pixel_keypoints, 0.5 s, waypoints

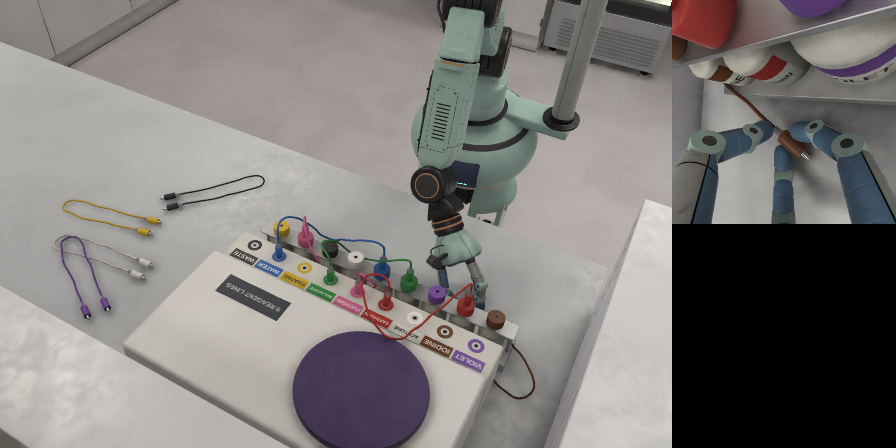R 271 156 1282, 32 94 8, -35 4 94, 18, tips 0 -20 147, 14 7 148, -14 7 148. Base. Camera 1027, 1 -71 -70

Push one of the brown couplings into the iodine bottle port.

R617532500641618498629616502t500500500i505503502m499502502 B500500500
